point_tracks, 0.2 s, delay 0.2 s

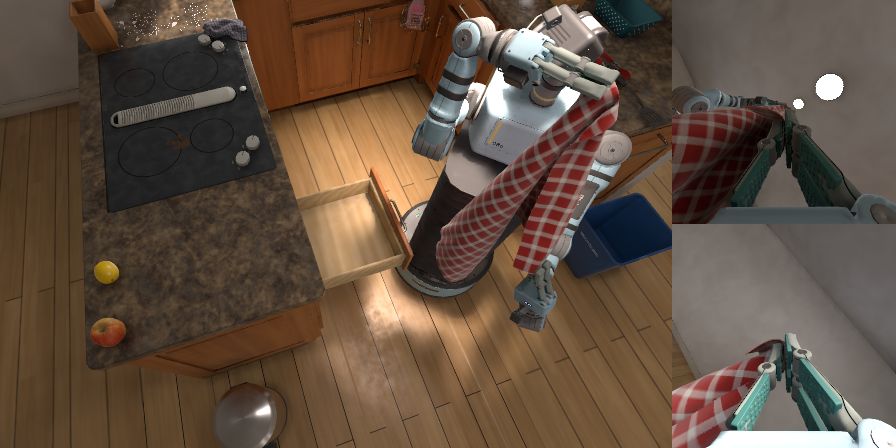R 413 -219 577, 68 57 -47, -51 -10 -85, 2. L 462 103 832, -29 -66 -70, 60 44 -67, 2. Camera 1970, 0 -44 -90
0: (527.0, 56.7, 0.633)
1: (596.7, 86.5, 0.586)
2: (598.1, 80.7, 0.568)
10: (533.7, 295.9, 0.915)
11: (543.2, 271.0, 0.824)
12: (533.8, 265.9, 0.839)

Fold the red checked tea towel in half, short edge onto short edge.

0: (527.0, 56.6, 0.633)
1: (596.8, 86.1, 0.585)
2: (598.0, 80.8, 0.568)
10: (533.7, 295.9, 0.915)
11: (542.8, 270.7, 0.825)
12: (534.2, 266.0, 0.838)
